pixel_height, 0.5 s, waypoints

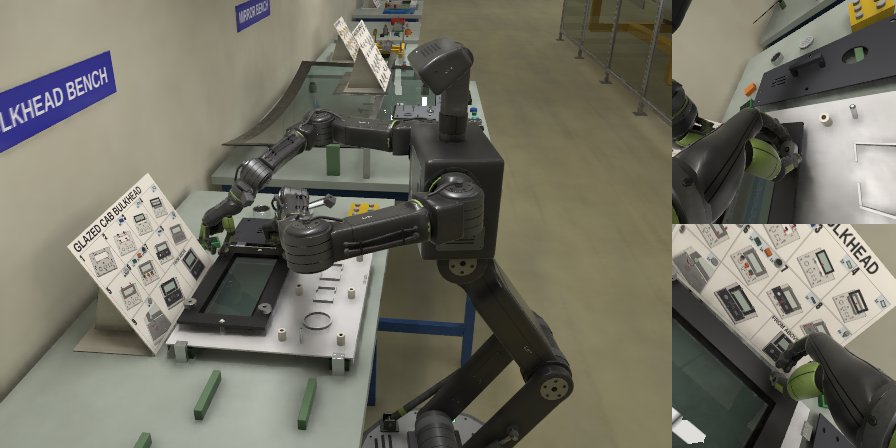R -313 755 1440, -1 100 -2, -100 -1 -8, 9, tips 26 40 122, 24 63 126, 6 64 125, -10 42 60, -21 41 54. L -138 766 1421, -1 100 1, 41 1 -91, 17, tips 25 -30 124, 23 -65 126, 5 -59 124, -10 -43 56, -22 -42 51. Base. Camera 846, -1 43 90, 100 1 0

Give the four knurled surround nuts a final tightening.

R219244097501470500536t489477502i500513499m500513500r500499505l500499504 L286253080500501500485t485469486i498519494m501511495r500500500l501501500 B500500500
